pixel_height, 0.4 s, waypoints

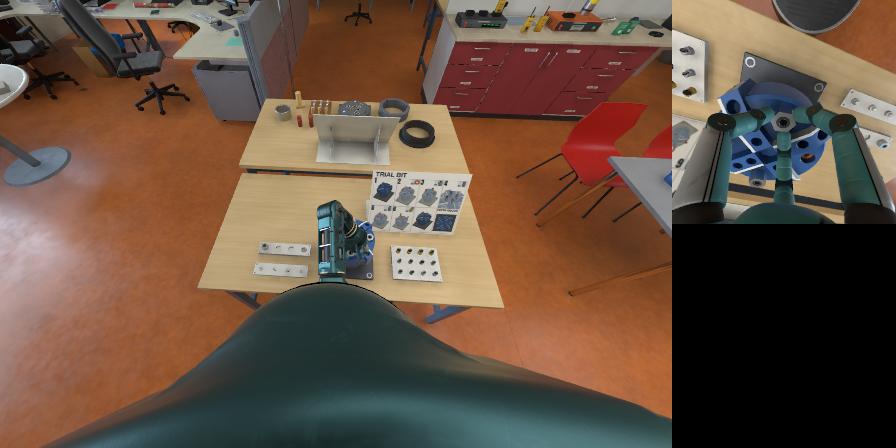R 54 764 350, 0 100 0, -97 0 24, 27, tips 0 -23 152, 18 11 152, -19 11 153. Camera 963, 0 85 53, 100 0 0

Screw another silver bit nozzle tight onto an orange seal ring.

R350251204500471500510t500494500i505502500m496502499
